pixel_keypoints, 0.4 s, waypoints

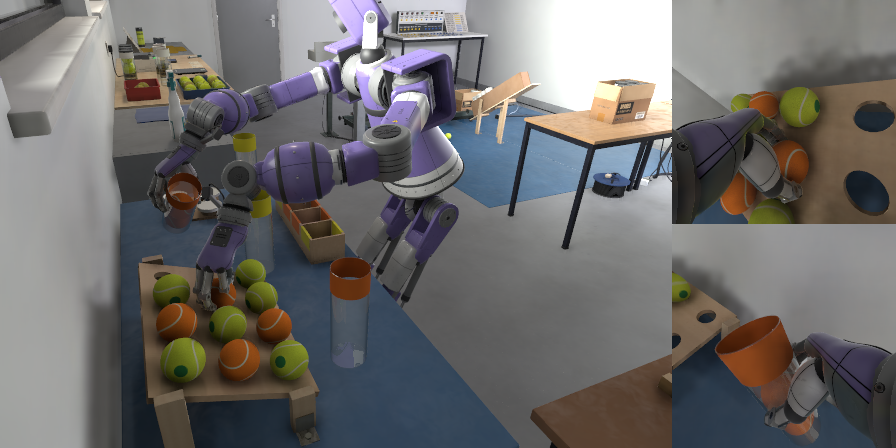R -381 -51 1130, 8 94 34, -85 24 -47, 68, tips 15 4 124, 24 87 125, 6 87 125, -10 43 56. L -228 134 899, -1 89 46, 30 -44 85, 59, tips 15 -9 125, 24 -83 125, 6 -83 125, -10 -40 65. Base. Camera 668, 0 -89 -46

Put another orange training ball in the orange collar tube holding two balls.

R334394500359461497329471503t502532496i499484499m499485497r500500500 L374503487390573479374598496t502471495i499515498m500516497r500500496 B500500500
